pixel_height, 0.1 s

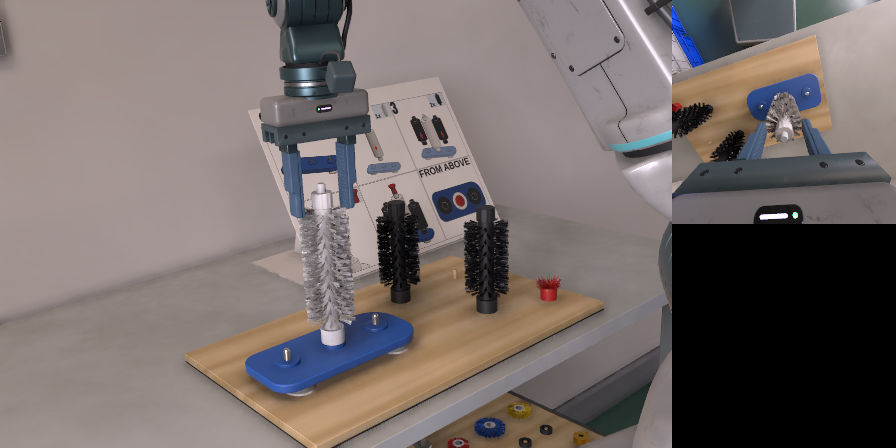R -32 226 822, 0 100 -2, -90 -1 -44, 50. Camera 434, -2 29 96, 100 7 0

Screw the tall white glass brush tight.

R321200209500510500494
